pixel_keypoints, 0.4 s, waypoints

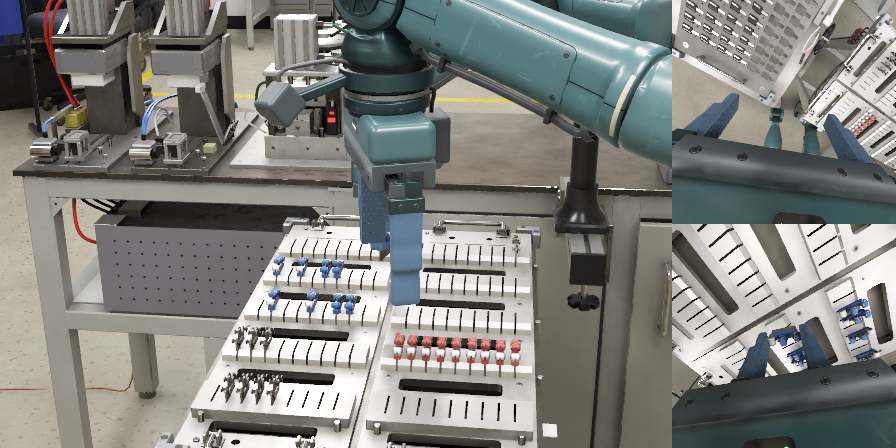R 70 17 1451, 2 93 36, -45 34 -83, 39. L 40 25 794, 2 93 37, -16 -36 92, 110. Base. Camera 1432, -2 -93 -37

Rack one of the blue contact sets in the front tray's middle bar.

R578408466585531452571533483 L549323500 B500500500
